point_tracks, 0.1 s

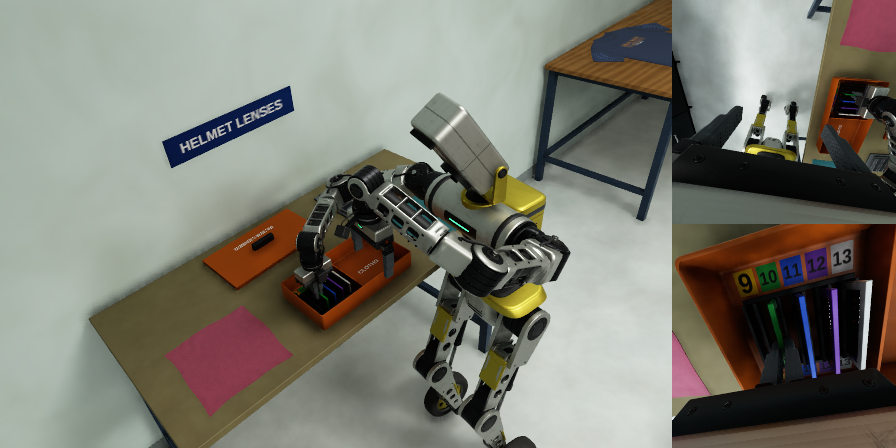R -57 218 1656, 11 79 60, 75 -46 47, 5. L 85 80 1227, 11 79 61, -54 -47 70, 110. Base. Camera 1215, -11 -79 -61
0: (311.6, 264.0, 1.583)
1: (313.8, 294.7, 1.650)
2: (319.9, 290.5, 1.661)
10: (368.0, 216.2, 1.154)
11: (356.0, 243.5, 1.273)
12: (388.8, 272.3, 1.181)
base: (0.000, 0.000, 0.000)

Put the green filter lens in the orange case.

0: (311.6, 264.3, 1.584)
1: (311.7, 296.3, 1.646)
2: (322.0, 289.3, 1.666)
10: (368.0, 216.2, 1.154)
11: (356.0, 243.5, 1.273)
12: (388.8, 272.2, 1.181)
